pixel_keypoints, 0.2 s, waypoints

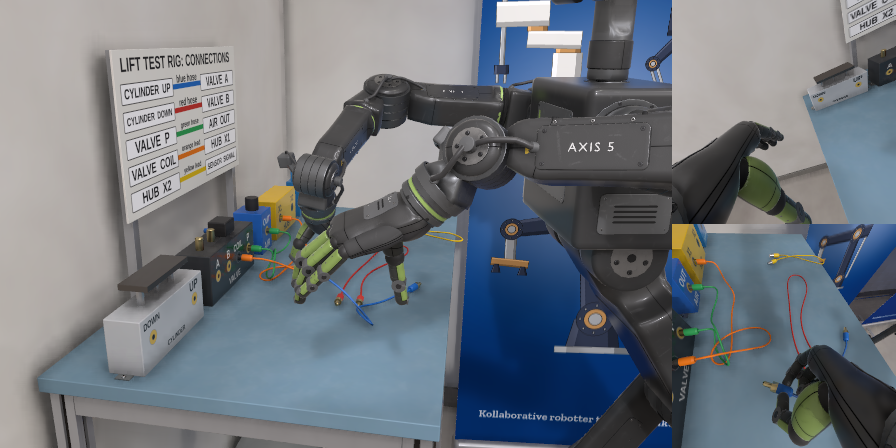R -63 79 1171, -48 81 34, 68 9 72, 1, tips 18 36 106, 18 59 107, 7 45 63, -10 43 56, -22 42 50. L 20 77 728, -13 87 48, 99 13 3, 96, tips 15 12 123, 21 -106 124, 4 -106 125, -13 -107 122, -28 -104 102. Base. Camera 487, 0 -96 -29

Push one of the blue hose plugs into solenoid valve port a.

R471491515437570495442571494t502514492i502487493m500500501r500500500l500500500 L531461499565604499468585500 B500501500
